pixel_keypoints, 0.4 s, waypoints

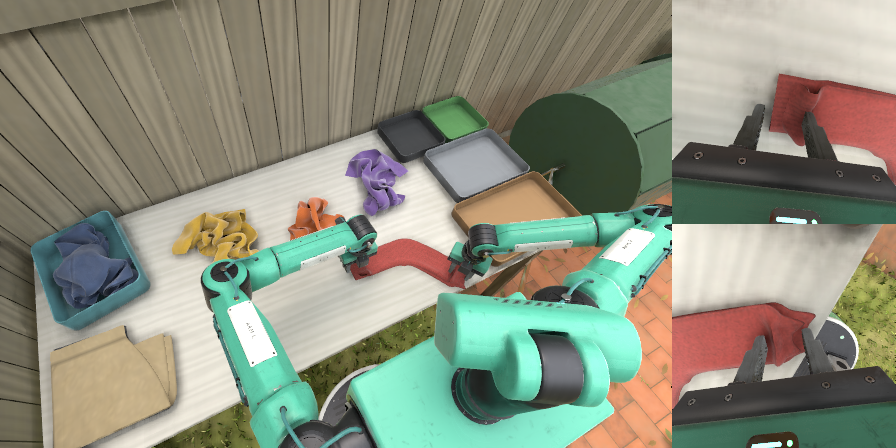R 392 155 1138, -2 54 84, 85 45 -27, 42. L 61 132 1142, -2 53 85, 91 -34 24, 45. Base. Camera 1067, 2 -53 -85

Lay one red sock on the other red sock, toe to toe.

R633548510 L521536512526558510511568512 B500500500
